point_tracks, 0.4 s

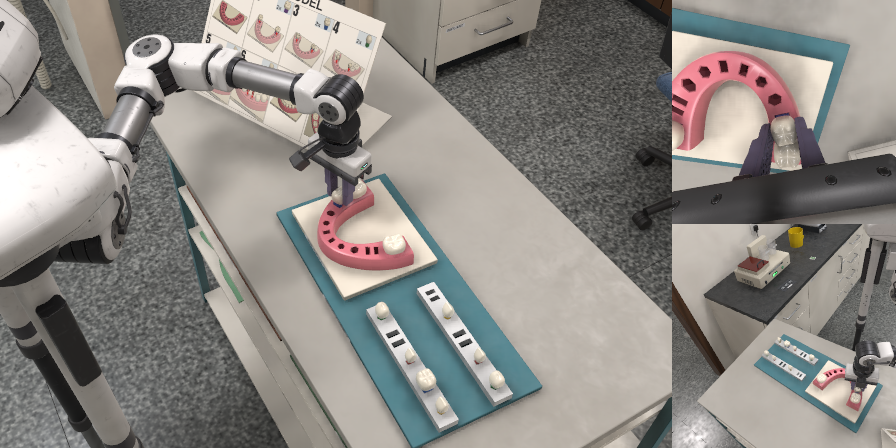R 8 -57 1427, 1 66 76, -75 -49 44, 27. Base. Camera 1121, -1 -65 -76
0: (338.4, 145.0, 1.336)
1: (348.7, 198.2, 1.417)
2: (329.6, 186.3, 1.437)
base: (0.000, 0.000, 0.000)

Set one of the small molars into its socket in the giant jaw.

0: (338.5, 149.6, 1.345)
1: (348.1, 201.9, 1.426)
2: (330.3, 190.7, 1.445)
